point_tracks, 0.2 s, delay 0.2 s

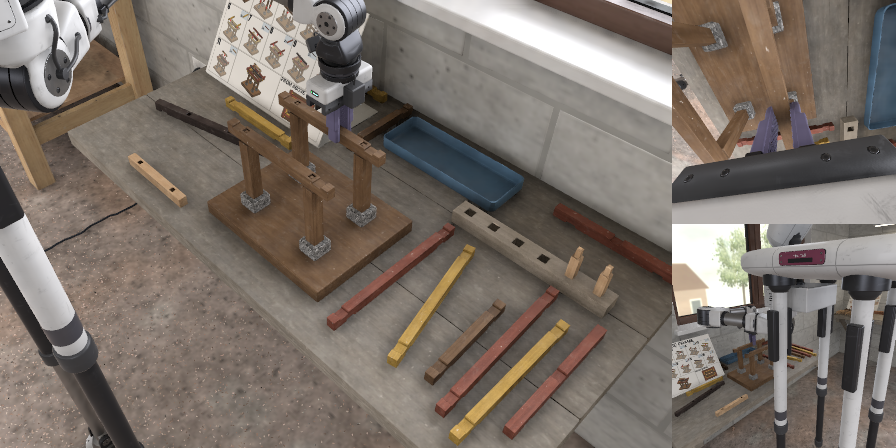R 7 -164 1167, 1 70 71, 72 -50 48, 17. Base. Camera 925, -1 -70 -72
0: (338.6, 72.0, 1.081)
1: (331.3, 135.1, 1.158)
2: (346.2, 126.1, 1.176)
base: (0.000, 0.000, 0.000)

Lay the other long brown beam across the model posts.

0: (338.7, 71.9, 1.081)
1: (327.6, 137.2, 1.154)
2: (349.6, 124.0, 1.180)
